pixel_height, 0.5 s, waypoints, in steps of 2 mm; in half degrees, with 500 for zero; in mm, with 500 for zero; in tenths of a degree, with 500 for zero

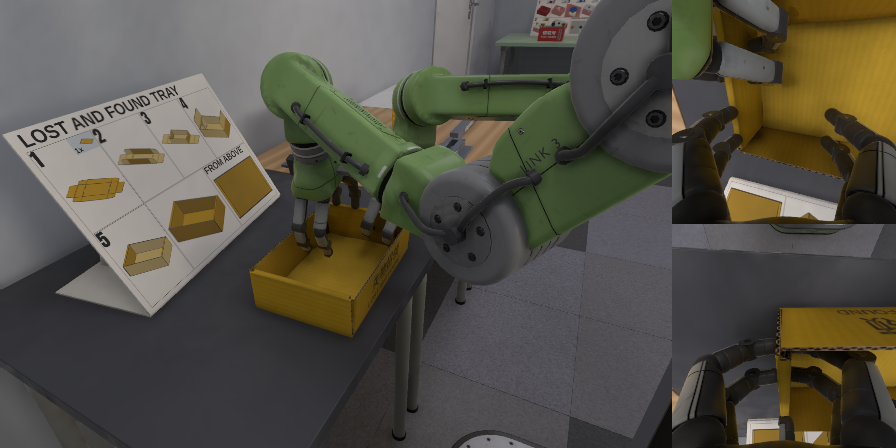R 63 389 645, -23 97 11, -43 0 -90, 6, tips 18 -11 128, 18 11 129, -18 10 130, -18 -11 128. L -24 350 621, 12 96 27, -43 29 -85, 96, tips 18 53 146, 18 -59 146, -18 -59 146, -18 53 147. Base. Camera 1169, -2 49 87, 100 5 0

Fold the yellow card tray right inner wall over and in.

R381229394500500500502t500498500i500501500m500501500r500499500 L330238398490498503481t500500500i500545497m500542497r500500500 B500500500
